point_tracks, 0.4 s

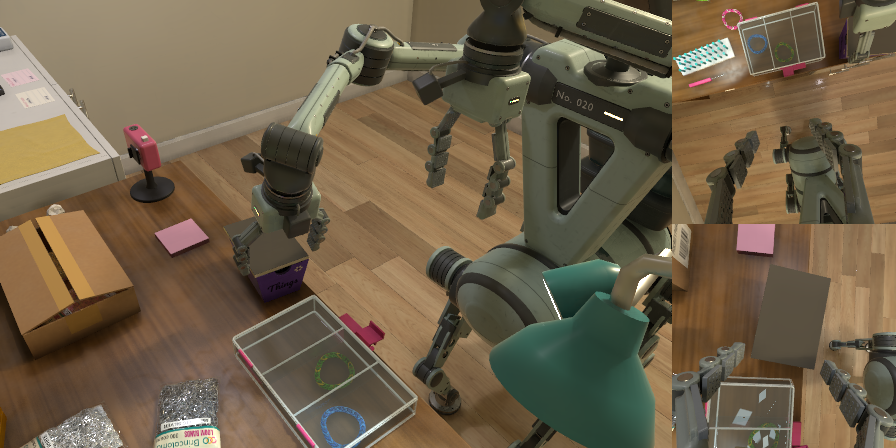R -89 50 884, -15 58 80, 88 -30 38, 106. L 160 -44 719, -7 82 57, -60 -49 63, 76. Camera 680, 0 -79 -62
0: (283.9, 208.5, 0.788)
1: (240.5, 267.6, 0.860)
2: (314.1, 242.1, 0.907)
10: (480.4, 100.2, 0.651)
11: (433.7, 172.6, 0.750)
12: (489.4, 206.3, 0.689)

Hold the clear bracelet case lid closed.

0: (278.7, 196.4, 0.759)
1: (249.2, 261.0, 0.832)
2: (304.3, 243.7, 0.864)
10: (432.4, 158.6, 0.688)
11: (395.9, 230.2, 0.765)
12: (423.8, 250.8, 0.732)
